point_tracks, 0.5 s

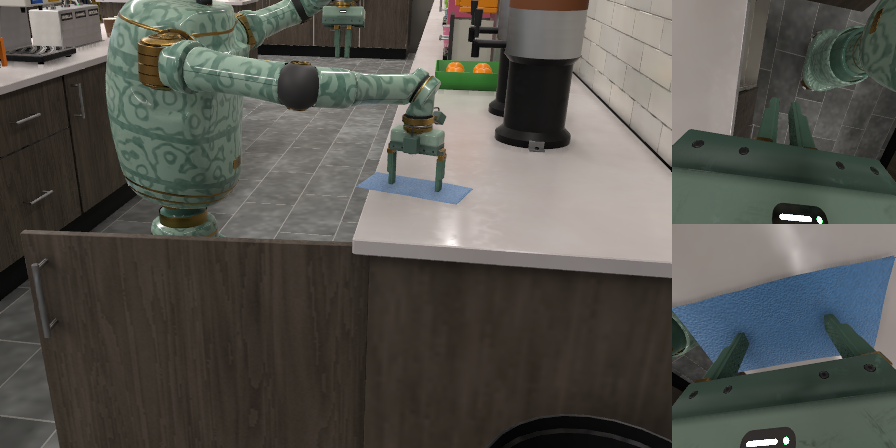R 178 -95 1508, -1 92 38, 89 18 -42, 100. L 17 -464 1820, -5 99 9, -99 -6 14, 14. Camera 1366, 1 -93 -38
0: (416.8, 128.9, 1.462)
1: (389.2, 176.9, 1.533)
2: (439.3, 185.1, 1.483)
10: (343.4, 7.3, 1.809)
11: (335.0, 52.3, 1.823)
12: (347.4, 52.6, 1.818)

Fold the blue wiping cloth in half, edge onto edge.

0: (414.5, 132.1, 1.450)
1: (384.6, 182.9, 1.504)
2: (438.5, 186.4, 1.486)
10: (343.6, 7.3, 1.809)
11: (335.1, 52.3, 1.823)
12: (347.6, 52.7, 1.818)
